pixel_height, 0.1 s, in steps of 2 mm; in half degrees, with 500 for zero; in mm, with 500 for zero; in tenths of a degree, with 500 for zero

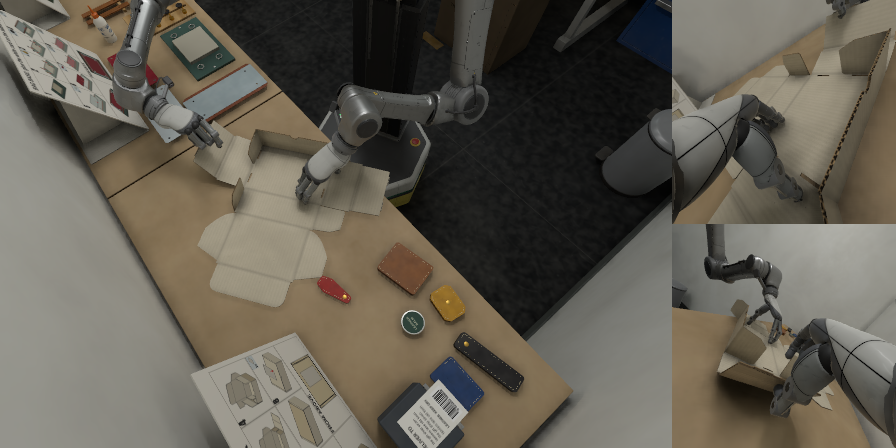R -368 778 577, 43 87 -25, 75 -50 -44, 29, tips 14 19 123, 17 82 123, 6 47 80, -11 43 71. L -92 836 495, -11 99 7, 77 4 64, 104, tips 9 9 133, 25 -112 135, 6 -113 135, -11 -113 131. Base. Camera 1654, -5 91 40, 100 5 0

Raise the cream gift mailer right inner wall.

R220140455500500499499t500501500i500500500m500500500r500500500 L318183401504500498500t501496501i500500500m498494501r500500500 B500500500
